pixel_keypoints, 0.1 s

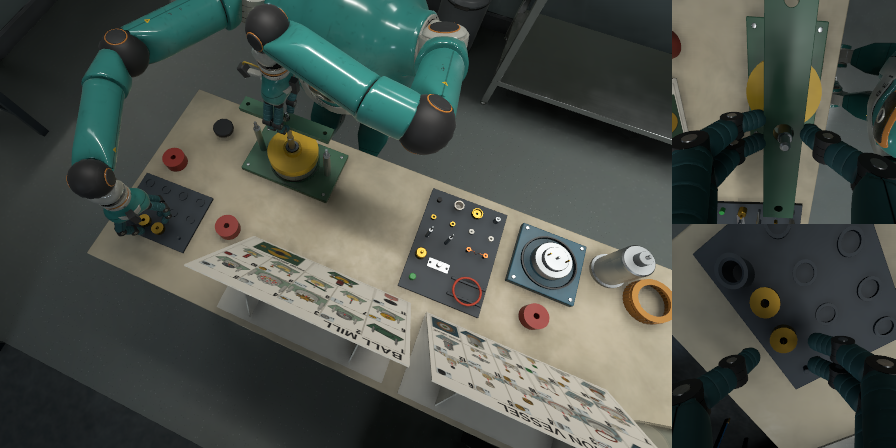R -443 -3 906, 0 34 94, 78 -58 21, 41, tips 0 -30 145, 12 29 147, -12 29 147. L -111 -236 837, 0 34 94, 40 -86 31, 28, tips 0 22 145, 12 -23 146, -12 -23 146. Base. Camera 917, 0 -34 -94

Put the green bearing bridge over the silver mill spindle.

R289468499303509498327485500t500499500i500500500m500500500 L442284506453333503446350508t500478491i500519494m500519494 B500500500
